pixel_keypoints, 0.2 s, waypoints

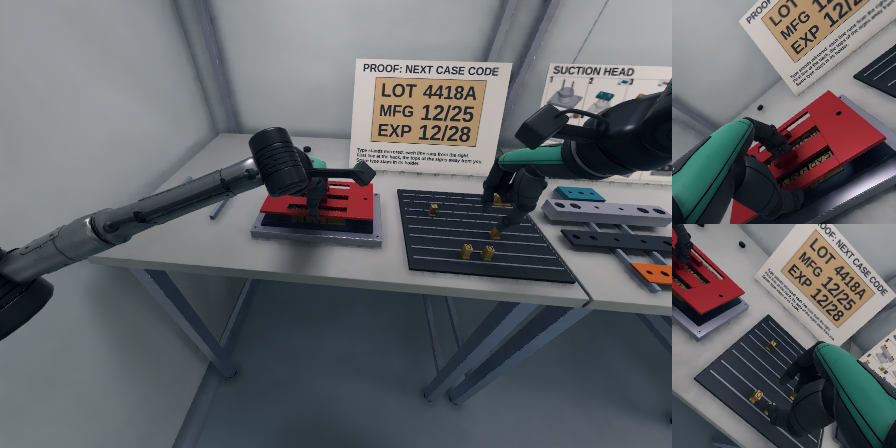R 252 -15 387, -1 74 67, -5 -67 74, 16, tips 15 25 124, 15 68 126, 7 44 74, -10 40 66, -21 39 60. L -39 -43 509, 1 58 82, -10 81 -57, 45, tips 16 -16 125, 24 -76 125, 6 -76 125, -10 -43 55, -22 -42 50. Base. Camera 372, 1 -74 -67

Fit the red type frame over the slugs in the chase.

R700374498662495503652475494t500500500i500500500m500499500l499500499 L475400494478483507481454489t502478496i499511498m500511497r500500500l501501500
